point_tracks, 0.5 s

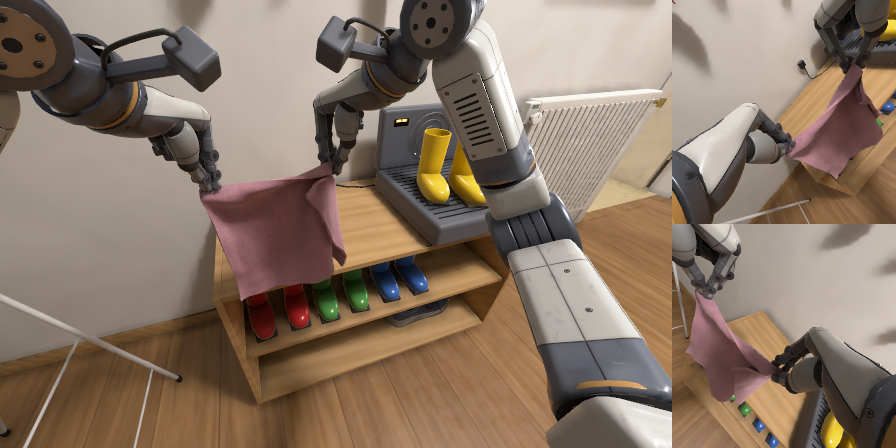R -5 -97 402, -10 72 69, -63 -58 52, 1, tips 18 34 126, 28 50 126, 6 50 126, -10 43 56, -22 42 51. L -173 -56 352, 0 68 73, -5 73 -68, 0, tips 14 -44 124, 23 -46 124, 6 -50 126, -10 -43 56, -22 -42 51. Head -19 36. Camera 430, 0 -81 -59
0: (340.7, 73.4, 0.319)
1: (336.2, 163.1, 0.397)
2: (327.8, 156.9, 0.407)
3: (0.018, 0.034, 0.126)
4: (0.028, 0.050, 0.126)
5: (0.006, 0.050, 0.126)
6: (-0.010, 0.043, 0.056)
7: (-0.022, 0.042, 0.051)
10: (165.1, 86.9, 0.265)
11: (204.2, 186.0, 0.346)
12: (209.8, 176.8, 0.359)
13: (0.014, -0.044, 0.124)
14: (0.023, -0.046, 0.124)
15: (0.006, -0.050, 0.126)
16: (-0.010, -0.043, 0.056)
17: (-0.022, -0.042, 0.051)
head: (-0.327, 0.627)

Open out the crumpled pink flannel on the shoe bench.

0: (338.9, 74.6, 0.308)
1: (334.3, 167.2, 0.384)
2: (325.8, 161.1, 0.394)
3: (0.020, 0.070, 0.109)
4: (0.019, 0.034, 0.119)
5: (0.004, 0.034, 0.116)
7: (-0.021, 0.042, 0.051)
10: (153.1, 85.4, 0.257)
11: (194.7, 189.0, 0.334)
12: (201.2, 179.8, 0.349)
13: (0.019, -0.075, 0.108)
14: (0.018, -0.032, 0.118)
15: (0.004, -0.033, 0.116)
16: (-0.010, -0.042, 0.056)
17: (-0.021, -0.041, 0.051)
